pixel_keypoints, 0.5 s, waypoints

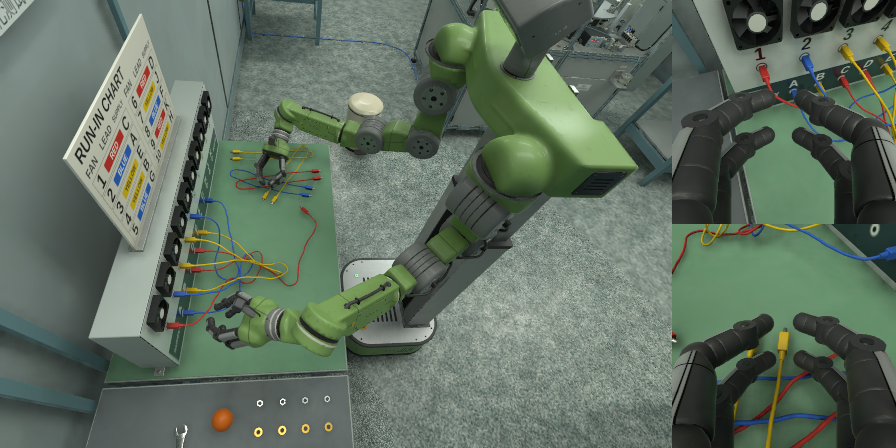R -236 -145 1145, -27 96 -8, -96 -27 5, 15, tips 18 -15 147, 18 15 147, -18 16 147, -18 -15 147. L -243 200 710, -85 7 52, 28 -78 56, 15, tips 18 16 147, 18 -15 146, -18 -16 146, -18 16 146. Base. Camera 941, 11 -56 -82

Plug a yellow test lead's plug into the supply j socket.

R443401504437453510425446514i500500500m500501500r500499500 L427645500388629497383648502t500500500m500500500r500500500 B500500500
